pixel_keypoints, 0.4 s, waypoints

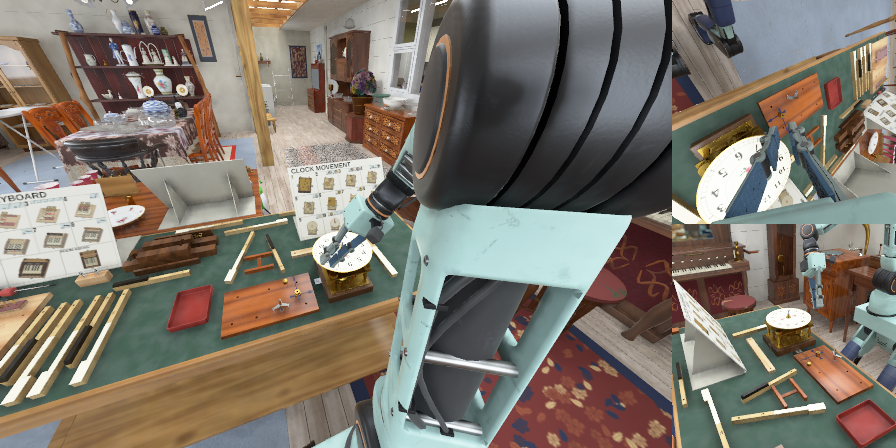R -14 89 582, -57 67 48, -81 -34 -49, 18. Base. Camera 603, 0 -81 -58

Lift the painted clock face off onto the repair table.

R574523541533554515527541510 B500500500
